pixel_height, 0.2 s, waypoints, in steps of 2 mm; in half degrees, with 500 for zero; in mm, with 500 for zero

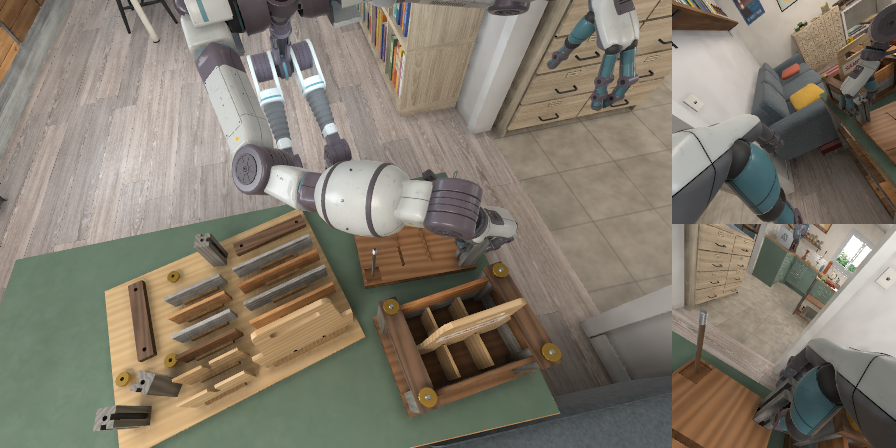R 266 680 326, 0 100 0, 98 1 18, 28, tips 22 33 153, 34 81 154, 10 81 154. L 477 476 606, 1 100 0, -34 0 94, 119, tips 21 14 152, 30 -130 154, 6 -130 154. Camera 1523, -6 86 50, 100 7 0

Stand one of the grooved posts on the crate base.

R473244420500500500485t503533489i498483495m498486494 L577080523
